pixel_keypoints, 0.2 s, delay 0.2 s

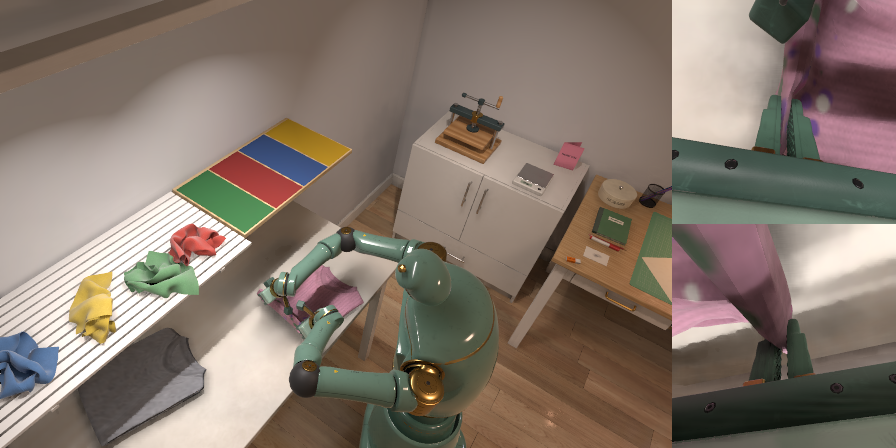R -261 263 1764, -48 29 83, -67 48 -56, 8. L -121 362 1681, -48 28 83, 67 -48 56, 8. Base. Camera 2302, 8 -71 -70

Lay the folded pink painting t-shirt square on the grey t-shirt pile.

R441595501431602499427605503 L479645500467648498463652502 B499500502
